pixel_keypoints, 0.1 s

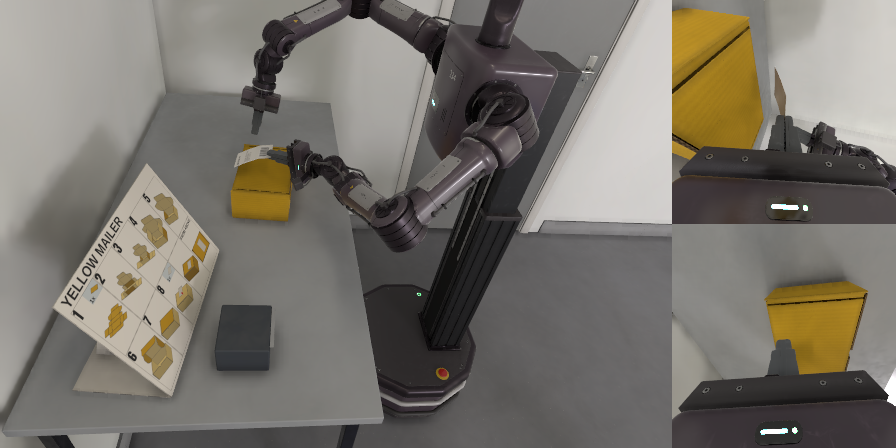R -249 -290 1345, -27 83 48, 96 22 16, 0. L -183 -199 1253, -87 -28 41, -6 -77 -64, 0. Base. Camera 855, 11 -76 -64

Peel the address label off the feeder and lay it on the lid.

R426302500415356500423361501 L471395528436379527438392530 B500500500
